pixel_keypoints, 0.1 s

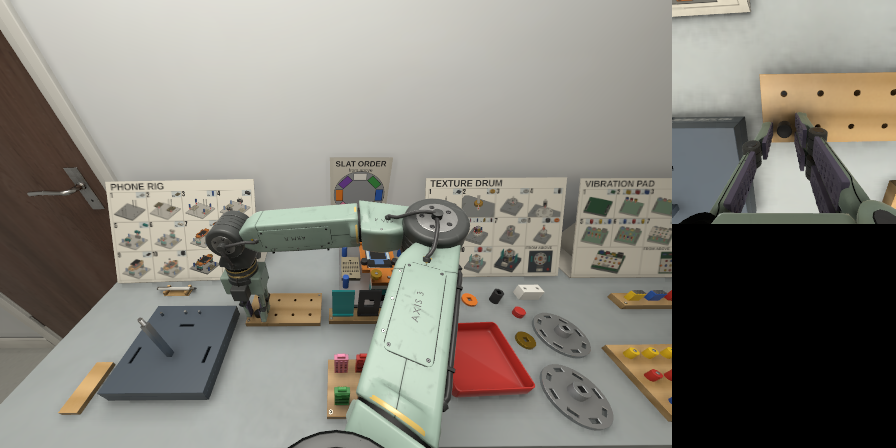R -200 218 587, 0 81 59, 100 1 -1, 28. Base. Head 0 36. Camera 558, 0 -81 -59

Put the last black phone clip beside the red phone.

R410579500415627500427627500 B500500500 E500500
